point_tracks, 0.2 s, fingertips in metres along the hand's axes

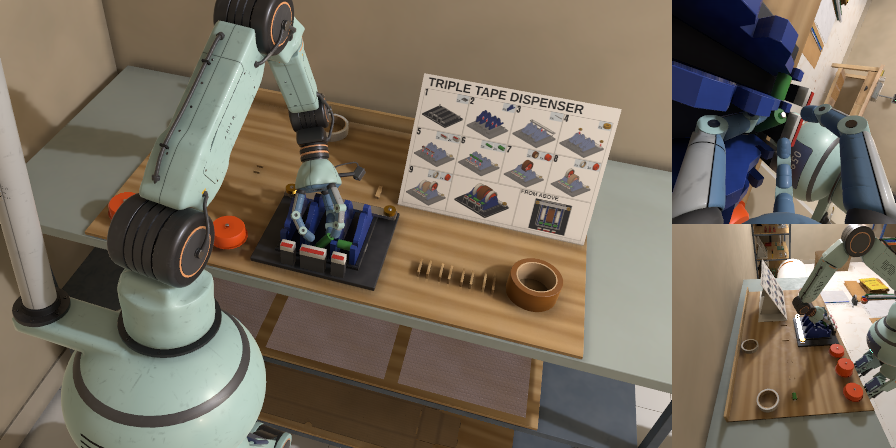R -23 18 1353, 13 99 -7, -31 -2 -95, 44, tips 0 -30 147, 26 15 147, -26 15 147. Base. Camera 1035, 3 -72 -69
0: (316.2, 174.1, 1.361)
1: (328.9, 232.0, 1.383)
2: (318.6, 231.7, 1.322)
3 thumb: (0.000, -0.030, 0.147)
4 index: (0.026, 0.015, 0.147)
5 middle: (-0.026, 0.015, 0.147)
base: (0.000, 0.000, 0.000)

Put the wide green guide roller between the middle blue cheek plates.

0: (316.0, 175.6, 1.360)
1: (328.8, 233.4, 1.383)
2: (318.5, 233.2, 1.322)
